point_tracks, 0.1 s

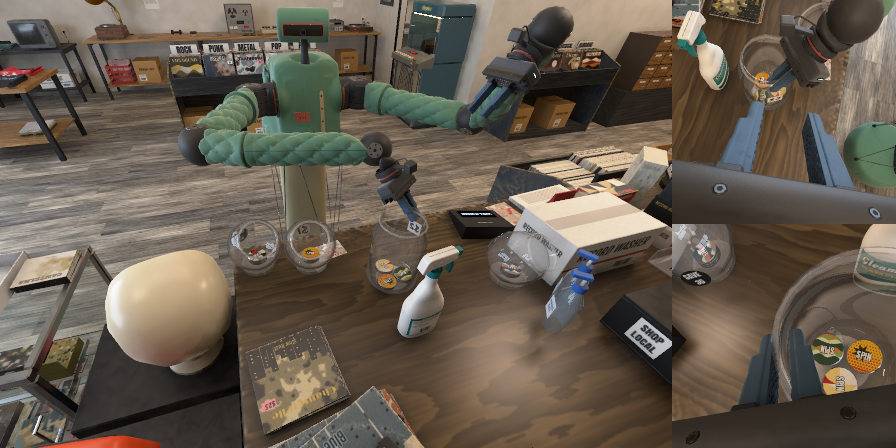R 213 -24 836, 54 82 21, -60 55 -59, 10. L 341 -271 728, -61 75 25, -37 -55 75, 34. Camera 717, 1 -77 -63
0: (391.1, 176.8, 0.812)
1: (415.7, 211.2, 0.845)
2: (410.7, 217.1, 0.827)
10: (517.2, 64.6, 0.698)
11: (470.7, 106.0, 0.748)
12: (487.0, 112.1, 0.708)

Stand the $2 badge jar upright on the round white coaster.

0: (391.0, 176.1, 0.813)
1: (417.4, 208.6, 0.853)
2: (408.4, 218.9, 0.820)
10: (517.1, 64.4, 0.698)
11: (470.7, 105.8, 0.748)
12: (486.9, 111.9, 0.708)
